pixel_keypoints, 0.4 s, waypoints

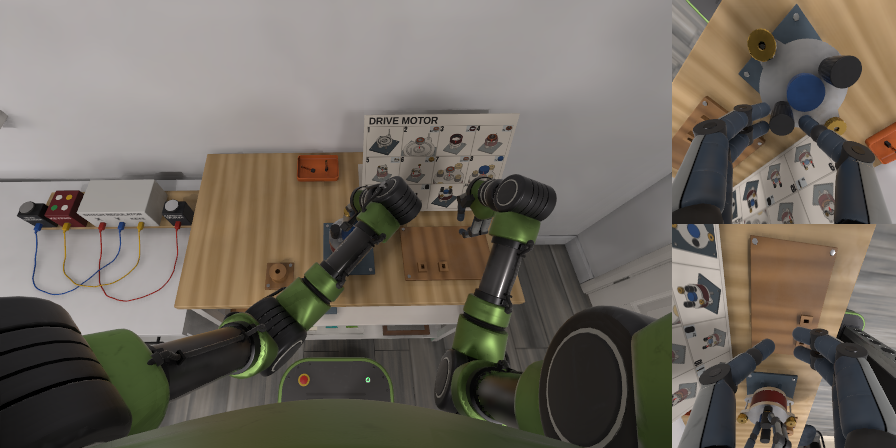R 323 -2 809, 0 47 88, 22 86 -46, 20, tips 0 -19 145, 12 18 147, -12 18 146. L 72 10 856, 0 46 89, -67 -66 34, 31, tips 0 25 146, 12 -23 147, -12 -24 147. Base. Head 0 62. Camera 1755, 0 -47 -88

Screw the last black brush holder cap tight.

R646459500622485502631509498t500499500i500500500m500500500 L530470501516496499536512502t500500500i500500500m500500500 B500500500
